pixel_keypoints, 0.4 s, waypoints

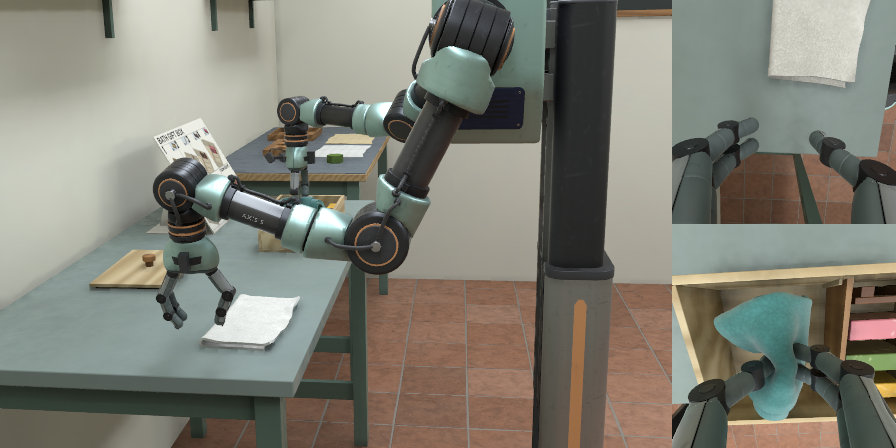R -96 -54 2138, 2 97 24, 14 -24 96, 13, tips 0 -15 144, 12 14 146, -12 14 145. L -227 153 1391, 5 91 40, 99 0 -14, 50, tips 0 34 146, 12 -33 147, -12 -33 147. Base. Camera 563, -2 -97 -24

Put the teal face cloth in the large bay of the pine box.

R461411502462481505463478500t500517492i500486495m500486495 L354539500383637500344635500t500501500i500500500m500500500 B500500500
